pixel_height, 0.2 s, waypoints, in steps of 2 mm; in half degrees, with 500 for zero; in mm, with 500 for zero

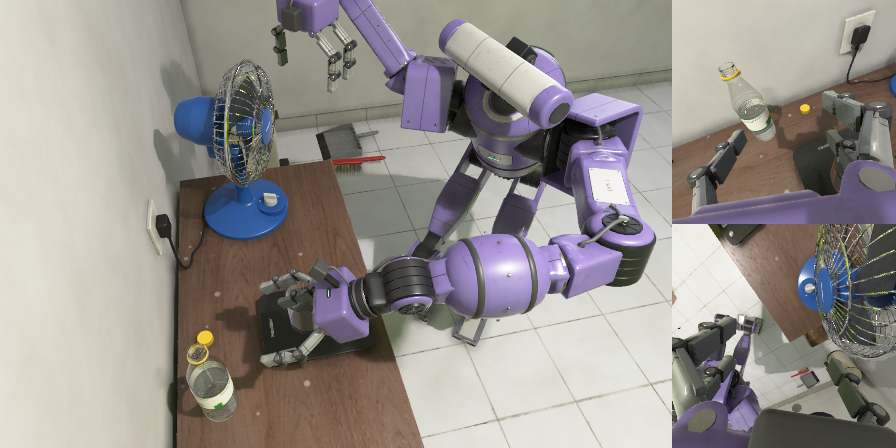R -52 501 866, 0 100 0, -84 0 54, 128. L -108 702 405, -86 51 2, 1 -1 100, 110. Camera 1662, 0 74 67, 100 0 0

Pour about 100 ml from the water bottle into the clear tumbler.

R310073580500500500501 L258348471499486507500
